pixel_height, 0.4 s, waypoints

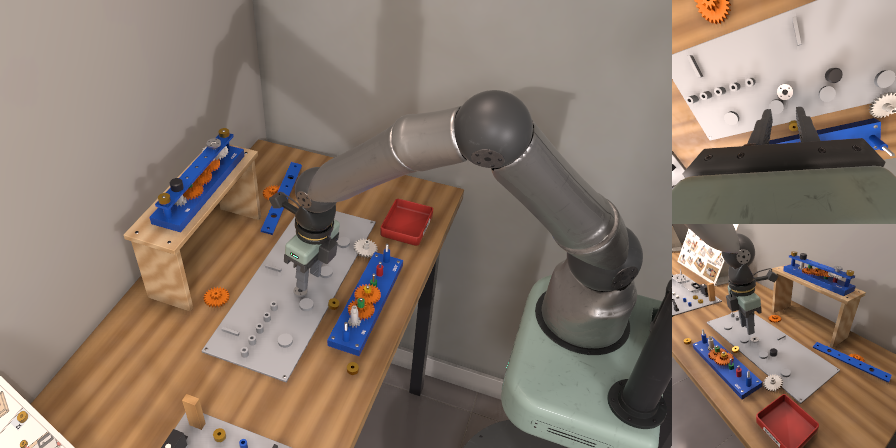R -67 959 899, -11 99 3, 55 4 83, 34. Camera 1025, -1 67 74, 100 2 0

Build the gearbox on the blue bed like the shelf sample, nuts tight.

R228279048511469517500
